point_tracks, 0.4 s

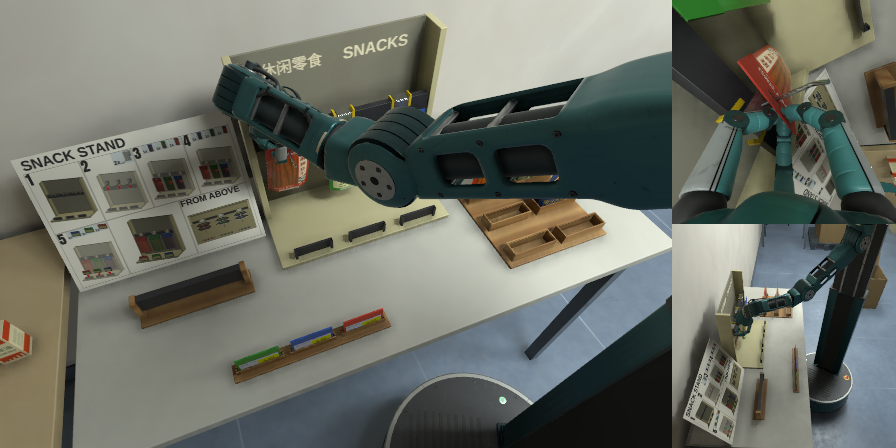R -121 -149 811, -15 36 92, -69 63 -35, 0, tips 0 -6 150, 8 5 150, -5 3 149. Base. Camera 765, -3 -62 -79
0: (275.4, 112.8, 0.701)
1: (278.5, 146.2, 0.815)
2: (271.1, 151.8, 0.808)
3: (0.000, -0.006, 0.150)
4: (0.008, 0.005, 0.150)
5: (-0.005, 0.003, 0.149)
base: (0.000, 0.000, 0.000)

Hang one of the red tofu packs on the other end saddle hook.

0: (275.2, 112.6, 0.701)
1: (278.8, 145.5, 0.816)
2: (270.3, 152.0, 0.808)
3: (0.000, -0.012, 0.152)
4: (0.010, 0.006, 0.152)
5: (-0.010, 0.006, 0.152)
